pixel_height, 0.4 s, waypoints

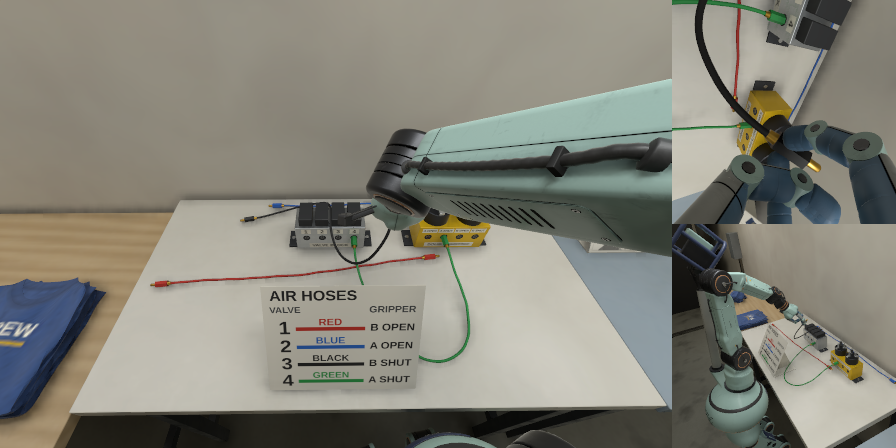R 115 394 395, 14 80 58, 17 -60 78, 18, tips 0 28 101, 11 2 141, -12 2 141. Base. Camera 670, 0 74 67, 100 0 0

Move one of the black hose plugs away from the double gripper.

R447227190482482502485t500500500i483498490m516499491
